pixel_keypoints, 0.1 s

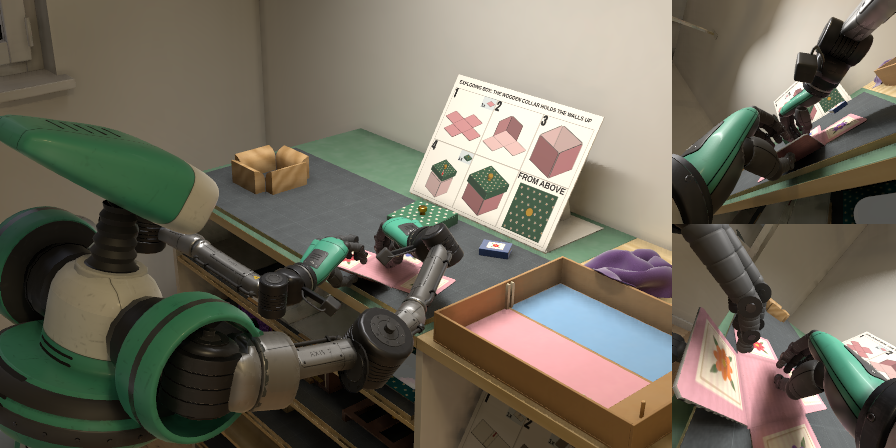R 98 67 1851, -20 56 80, -36 -80 47, 8, tips 15 36 123, 21 59 125, 4 59 125, -12 60 122, -28 62 110. L 37 86 1756, 49 29 82, -36 93 -11, 23, tips 16 -31 122, 21 -68 124, 4 -70 124, -12 -68 122, -28 -70 110. Base. Camera 872, -2 -91 -42

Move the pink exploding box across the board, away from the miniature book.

R565505502554574498543539505t502473503i500500500m500500500r500500500l500500500 L487546500515585500522557500t500500501i500501500m500502500r500502500l500501500 B500500500
